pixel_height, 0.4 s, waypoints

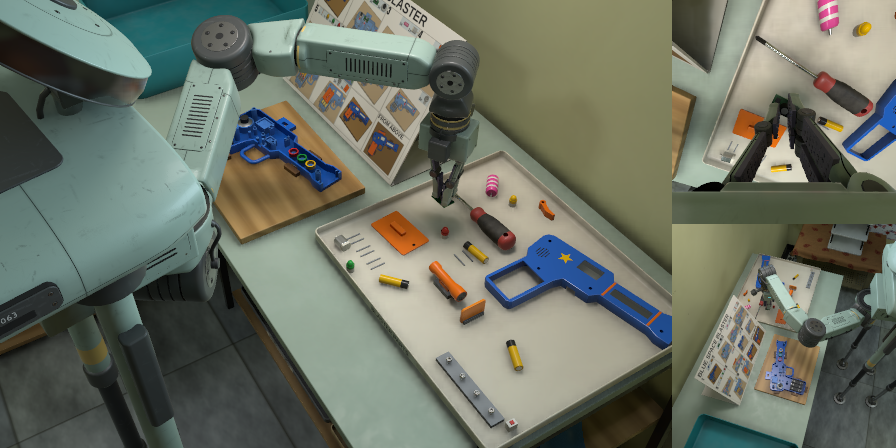R 163 928 1006, 0 100 0, 87 0 -49, 9. Base. Camera 1004, -2 71 71, 100 3 0

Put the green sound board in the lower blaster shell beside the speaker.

R409160111500558501491
